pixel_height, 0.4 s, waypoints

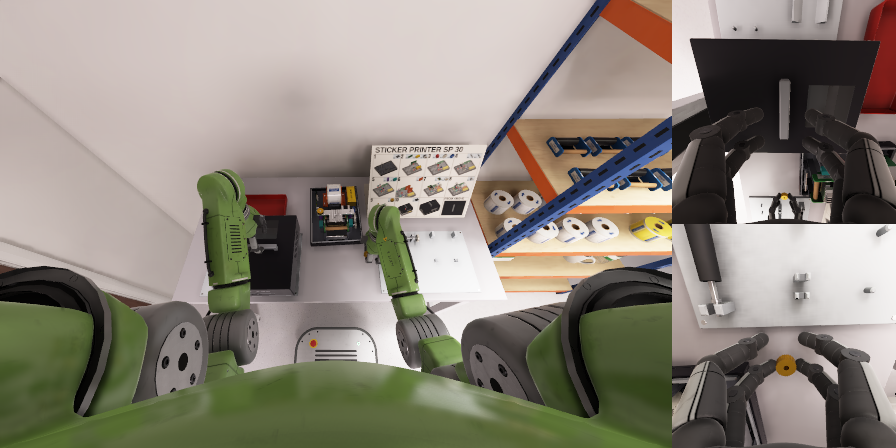R 136 793 328, 0 100 0, 1 0 -100, 32, tips 18 -24 146, 18 24 146, -18 20 149, -18 -16 148. L -253 644 314, 0 100 0, 0 0 100, 46, tips 18 31 147, 18 -31 146, -18 -31 147, -18 31 146. Base. Head 0 60. Camera 827, 0 87 50, 100 0 0

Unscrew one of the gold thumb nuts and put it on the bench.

R369253029500500500499t500501500i500500500m500490498r500511496 L256238183500500500501t500500500i500499500m500499500r500500500 B500500500
